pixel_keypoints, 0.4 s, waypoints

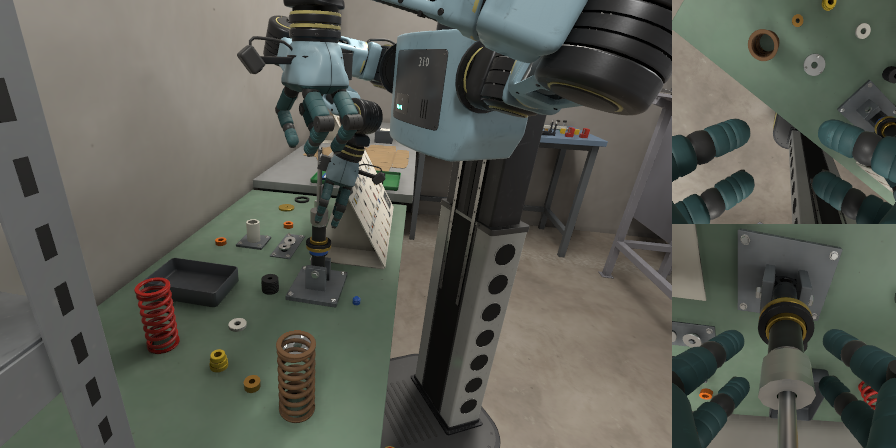R -18 -24 836, -31 87 39, -3 40 -92, 51, tips 19 -34 131, 19 33 131, -19 33 131, -19 -33 131. L -29 -91 491, -3 91 41, -49 -37 79, 37, tips 19 26 111, 19 -26 111, -19 -26 111, -19 26 111. Base. Camera 511, 3 -91 -40

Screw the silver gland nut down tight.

R507404520488475493494486522t500510499i500487499m500487499r500512499 L478246501467387504488403497t500499500i500500500m500500500r500500500 B500500500
